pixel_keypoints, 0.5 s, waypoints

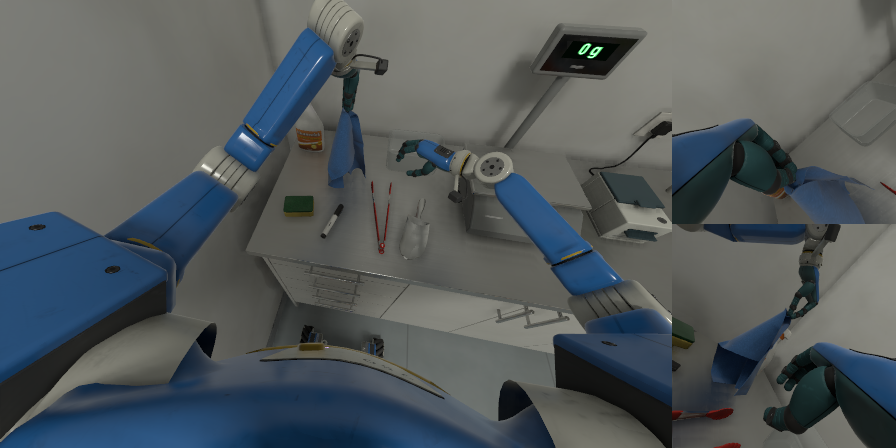R 205 -173 657, -41 10 91, -58 -80 -17, 36, tips 15 21 124, 21 72 125, 4 72 125. L 34 -310 587, 1 50 86, -17 85 -49, 0, tips 13 -41 124, 20 -48 125, 3 -50 125. Base. Head 10 57. Camera 1519, 0 -54 -84

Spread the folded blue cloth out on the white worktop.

R602386500574425501562397499t500500500i500500500m500500500 L511210383508309400509299409t503485494i499508497m501504498
